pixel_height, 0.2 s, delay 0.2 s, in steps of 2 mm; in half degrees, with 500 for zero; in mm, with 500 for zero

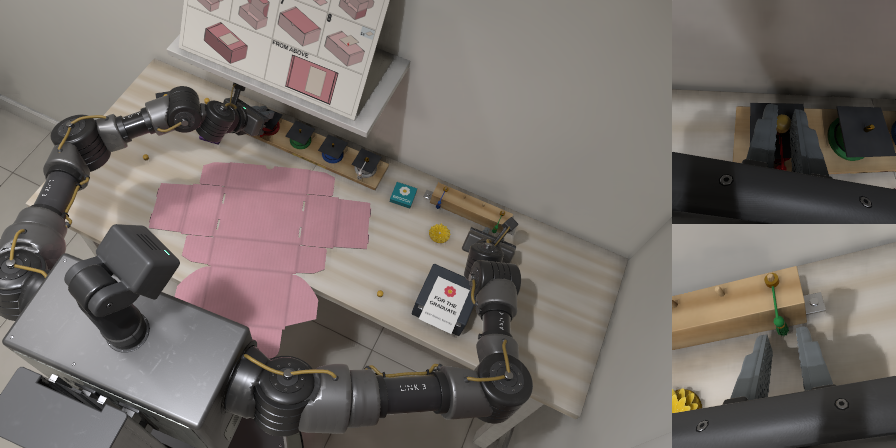R 416 1329 717, 34 64 69, 90 0 -44, 25. L -149 1278 1044, 49 60 63, 79 0 -62, 14. Camera 2138, 2 87 49, 100 -3 0

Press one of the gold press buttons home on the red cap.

R492234404 L265112428500500500486
